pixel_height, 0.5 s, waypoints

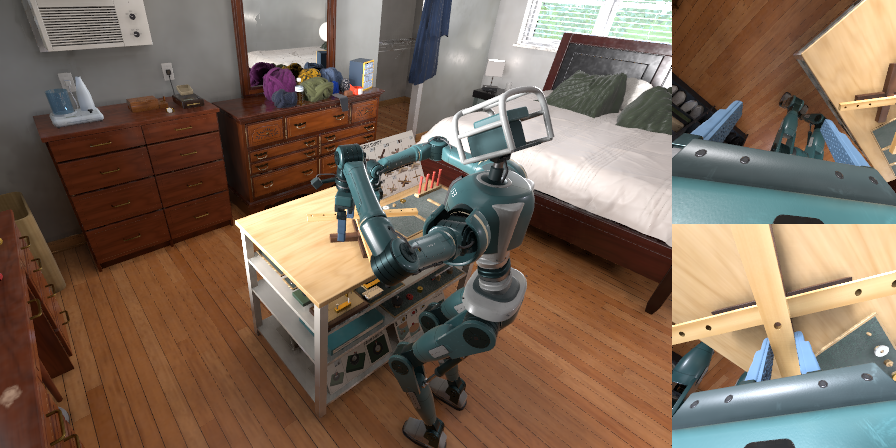R 167 848 1373, 0 100 0, -13 0 99, 30. L 44 591 890, 0 100 0, 23 0 97, 110. Base. Camera 978, 1 55 83, 100 -3 0

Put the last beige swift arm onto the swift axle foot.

R369216112500500500470 L345224387 B500500500
